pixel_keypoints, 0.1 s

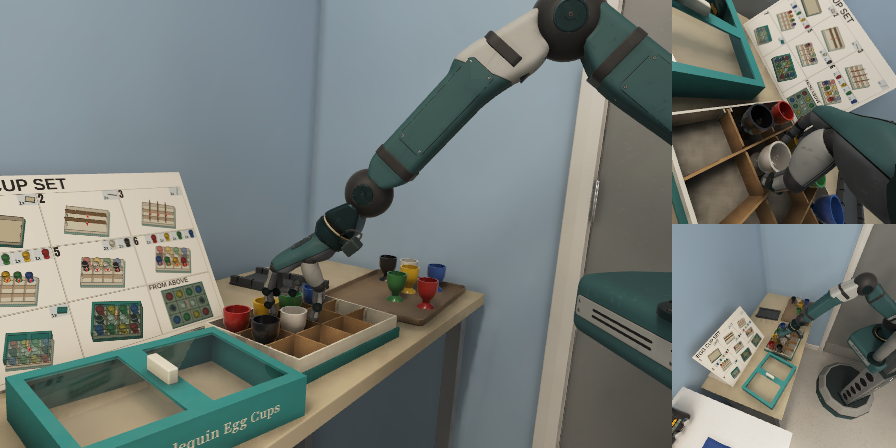R -72 144 882, -4 96 26, -98 -10 18, 36, tips 15 12 124, 15 81 125, 7 43 72. Base. Camera 354, 6 -98 -16

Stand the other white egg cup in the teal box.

R460510502472616503443610502t500500500i500500500m499500502 B500500500
